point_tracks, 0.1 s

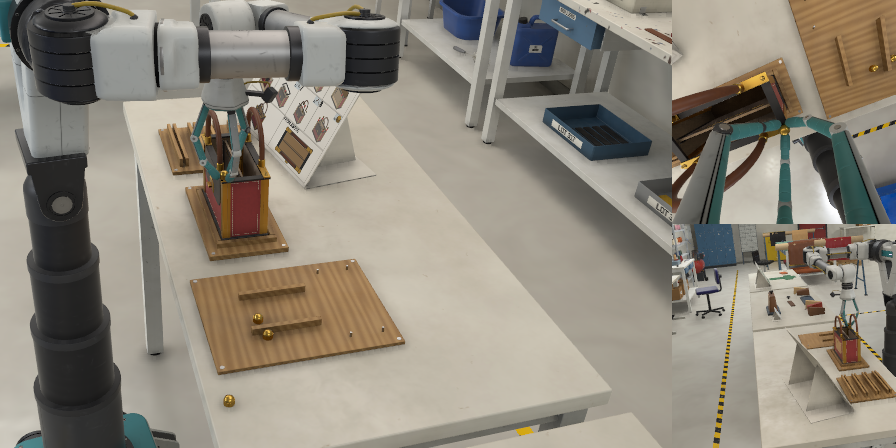R -211 -95 1547, -7 85 53, -56 41 -73, 12, tips 0 -12 198, 12 2 199, -11 9 199. Base. Camera 909, 8 -85 -53
0: (224.1, 115.1, 1.484)
1: (229.6, 170.0, 1.559)
2: (218.5, 176.2, 1.535)
3: (0.000, -0.012, 0.198)
4: (0.012, 0.002, 0.199)
5: (-0.011, 0.009, 0.199)
base: (0.000, 0.000, 0.000)

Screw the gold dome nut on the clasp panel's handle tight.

0: (224.1, 114.7, 1.484)
1: (229.2, 172.2, 1.550)
2: (218.8, 173.2, 1.544)
3: (0.000, -0.004, 0.195)
4: (-0.005, 0.000, 0.194)
5: (0.000, -0.002, 0.194)
